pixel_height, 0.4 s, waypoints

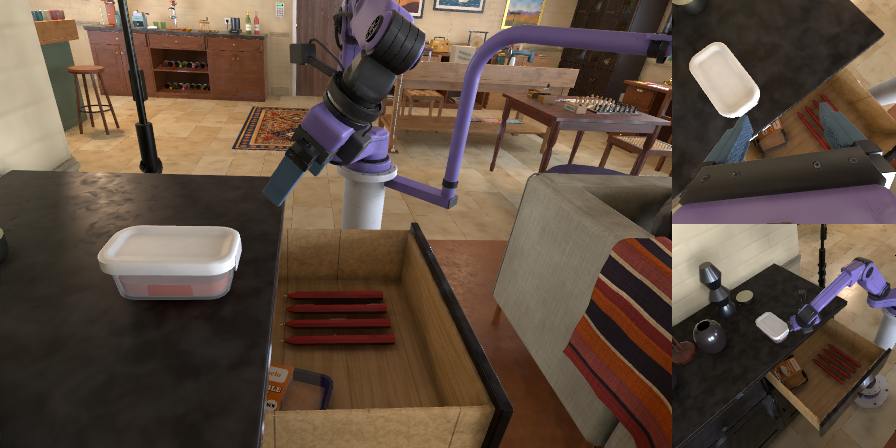R -43 209 510, -49 83 28, 42 -5 90, 94. Camera 594, 3 48 88, 100 -6 0

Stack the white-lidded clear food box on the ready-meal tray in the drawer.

R263210348501453524500
